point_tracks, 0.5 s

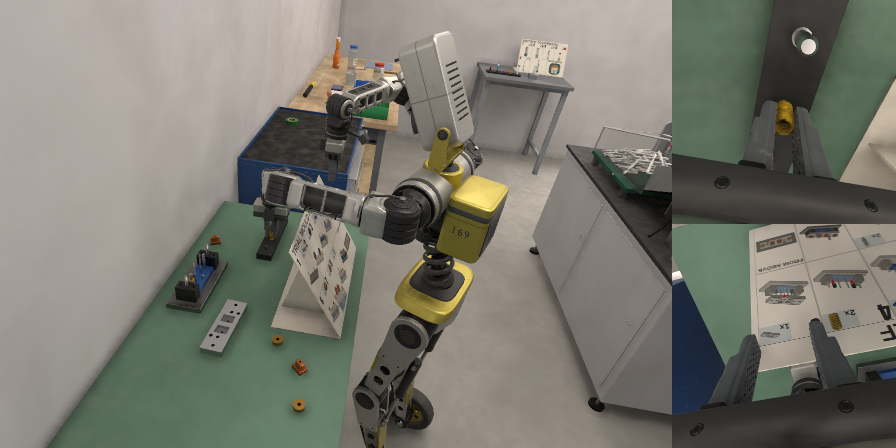R -9 -154 1338, -9 83 55, -14 53 -83, 44. L -219 32 1488, -9 83 55, 99 15 -6, 15. Base. Camera 910, 9 -83 -55
0: (335.9, 135.4, 1.272)
1: (333.6, 168.0, 1.365)
2: (330.6, 177.2, 1.311)
10: (270.8, 202.1, 1.422)
11: (275.3, 233.3, 1.487)
12: (265.3, 231.7, 1.489)
base: (0.000, 0.000, 0.000)

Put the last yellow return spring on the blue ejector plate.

10: (271.0, 197.1, 1.412)
11: (273.4, 228.4, 1.477)
12: (267.5, 227.5, 1.478)
